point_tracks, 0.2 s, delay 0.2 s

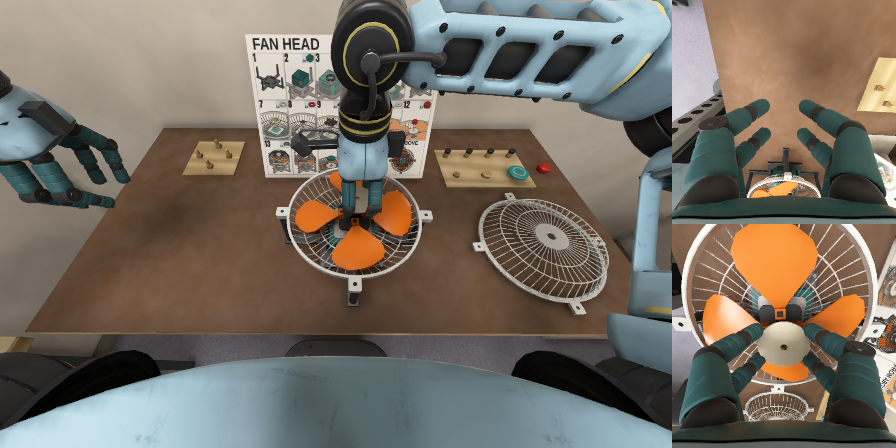R 37 -45 384, 3 52 85, -3 -85 52, 40, tips 19 -28 130, 19 28 131, -19 29 131, -19 -29 131. L -348 -53 329, 0 54 84, -4 -84 54, 30, tips 18 23 131, 19 -23 131, -19 -23 131, -19 23 131. Base. Head 0 57. Camera 444, 0 -54 -84
0: (361.8, 136.8, 0.281)
1: (358.1, 210.9, 0.368)
2: (355.4, 183.3, 0.399)
3: (0.019, -0.028, 0.130)
4: (0.019, 0.028, 0.131)
5: (-0.019, 0.029, 0.131)
6: (-0.019, -0.029, 0.131)
10: (-6.4, 107.1, 0.228)
11: (107.0, 174.6, 0.342)
12: (89.1, 200.1, 0.316)
13: (0.018, 0.023, 0.131)
14: (0.019, -0.023, 0.131)
15: (-0.019, -0.023, 0.131)
16: (-0.019, 0.023, 0.131)
base: (0.000, 0.000, 0.000)
head: (0.001, 1.000)

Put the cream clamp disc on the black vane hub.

0: (358.4, 141.0, 0.284)
1: (354.7, 210.1, 0.374)
2: (352.7, 189.3, 0.398)
3: (0.019, -0.021, 0.129)
4: (0.020, 0.014, 0.127)
5: (-0.018, 0.013, 0.126)
6: (-0.018, -0.014, 0.127)
10: (-5.7, 106.7, 0.228)
11: (107.4, 174.4, 0.342)
12: (89.6, 199.9, 0.316)
